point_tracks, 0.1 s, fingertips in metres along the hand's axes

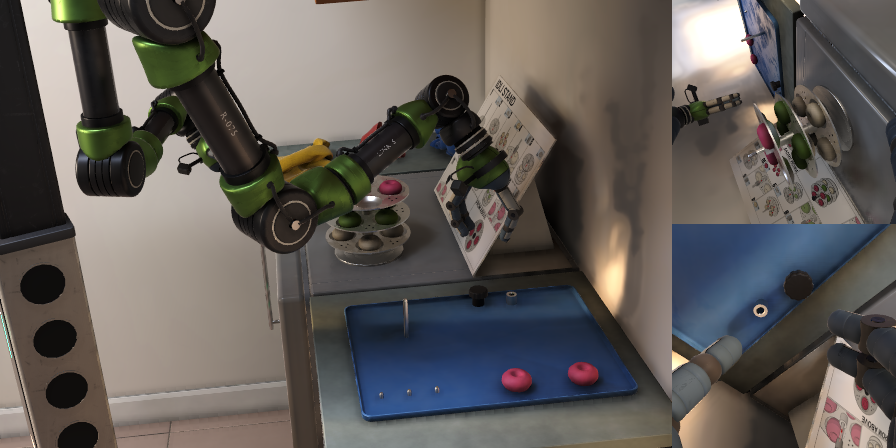R 255 9 1578, 12 87 49, -82 -19 54, 53, tips 0 -35 145, 12 35 147, -12 35 146. L -193 -84 1901, 60 60 -54, 15 58 80, 126, tips 0 75 145, 12 -74 147, -12 -74 147. Base. Camera 1704, -7 -90 -42
0: (481.8, 165.1, 1.520)
1: (504.3, 232.4, 1.559)
2: (465.4, 224.0, 1.598)
3 thumb: (0.000, -0.035, 0.145)
4 index: (0.012, 0.035, 0.147)
5 middle: (-0.012, 0.035, 0.146)
10: (210.7, 149.7, 1.966)
11: (249.2, 203.1, 1.960)
12: (232.8, 159.6, 1.842)
13 thumb: (0.000, 0.075, 0.145)
14 index: (0.012, -0.074, 0.147)
15 middle: (-0.012, -0.074, 0.147)
base: (0.000, 0.000, 0.000)

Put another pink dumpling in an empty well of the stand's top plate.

0: (507.6, 184.3, 1.471)
1: (530.4, 253.6, 1.509)
2: (487.7, 245.3, 1.546)
3 thumb: (0.000, -0.036, 0.145)
5 middle: (-0.012, 0.036, 0.146)
10: (210.7, 149.7, 1.966)
11: (249.2, 203.1, 1.960)
12: (232.7, 159.7, 1.842)
